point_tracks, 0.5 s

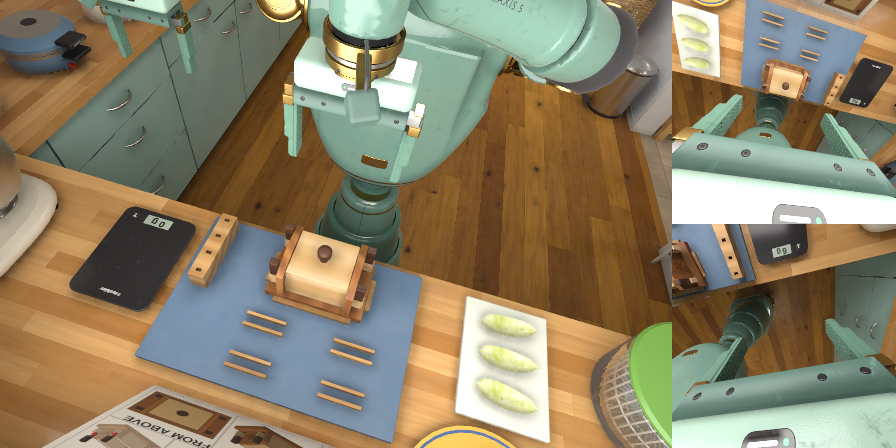R -307 -289 677, -9 58 81, -96 -26 8, 110. L 11 -78 451, -9 58 81, -96 -26 8, 110. Base. Camera 758, 9 -58 -81
0: (133.7, -19.8, 0.579)
1: (191.7, 64.0, 0.671)
2: (122.0, 46.8, 0.682)
10: (359.0, 59.5, 0.353)
11: (290.6, 141.2, 0.456)
12: (399.8, 169.4, 0.446)
base: (0.000, 0.000, 0.000)

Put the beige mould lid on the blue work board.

0: (134.3, -20.3, 0.580)
1: (192.2, 63.6, 0.672)
2: (122.5, 46.4, 0.682)
10: (360.0, 58.6, 0.354)
11: (291.3, 140.5, 0.456)
12: (400.5, 168.7, 0.446)
base: (0.031, -0.027, -0.018)
